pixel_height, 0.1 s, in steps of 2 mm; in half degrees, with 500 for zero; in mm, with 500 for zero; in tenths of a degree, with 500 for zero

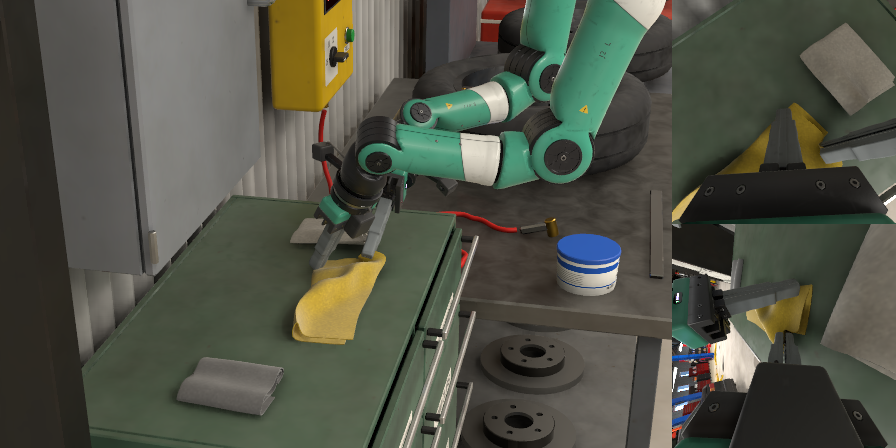R 37 722 1498, -32 56 -77, 1 81 59, 2. L -38 730 1490, -36 87 35, 70 0 71, 0. Base. Camera 1693, -1 41 91, 100 2 0

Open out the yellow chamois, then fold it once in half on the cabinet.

R365252484502497503500 L318260480500500500501 B500500500
